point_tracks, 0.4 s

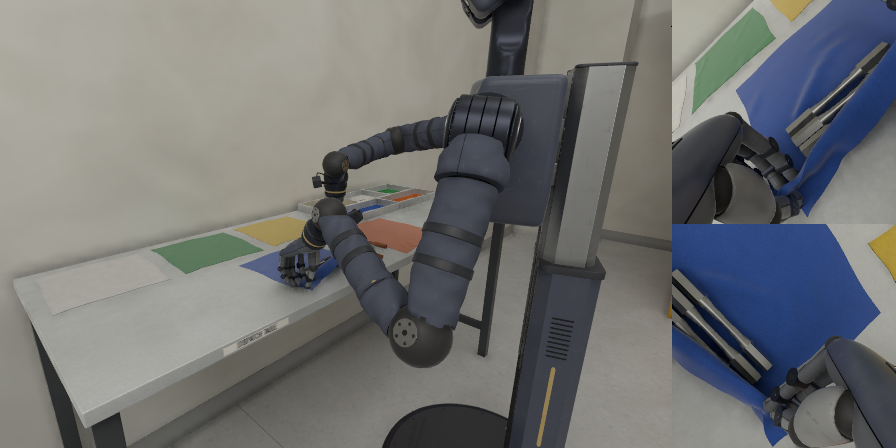R 18 54 1064, 52 86 -4, -71 45 54, 0, tips 14 44 123, 24 47 125, 3 48 126, -10 43 56, -22 42 51. L -77 139 913, -2 95 31, 69 24 -69, 8, tips 15 -33 125, 21 -56 126, 4 -56 126, -13 -56 122, -28 -57 109. Base. Camera 1211, 0 -96 -29
0: (319.7, 206.0, 1.069)
1: (343.9, 240.5, 1.059)
2: (338.9, 243.4, 1.070)
3: (0.014, 0.044, 0.123)
4: (0.024, 0.047, 0.125)
5: (0.003, 0.048, 0.126)
6: (-0.010, 0.043, 0.056)
7: (-0.022, 0.042, 0.051)
10: (302.8, 233.7, 0.876)
11: (306.9, 282.0, 0.903)
12: (299.7, 278.1, 0.922)
13: (0.015, -0.033, 0.125)
14: (0.021, -0.056, 0.126)
15: (0.004, -0.056, 0.126)
16: (-0.013, -0.056, 0.122)
17: (-0.028, -0.057, 0.109)
base: (0.000, 0.000, 0.000)

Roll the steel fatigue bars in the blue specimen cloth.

0: (319.6, 206.0, 1.069)
1: (343.8, 240.5, 1.059)
2: (338.8, 243.5, 1.070)
3: (0.017, 0.058, 0.117)
4: (0.022, 0.041, 0.122)
5: (0.005, 0.038, 0.120)
7: (-0.021, 0.042, 0.051)
10: (302.7, 234.5, 0.876)
11: (305.8, 282.2, 0.906)
12: (300.6, 279.4, 0.920)
13: (0.015, -0.042, 0.125)
14: (0.021, -0.047, 0.125)
15: (0.004, -0.047, 0.126)
16: (-0.013, -0.048, 0.122)
17: (-0.028, -0.049, 0.109)
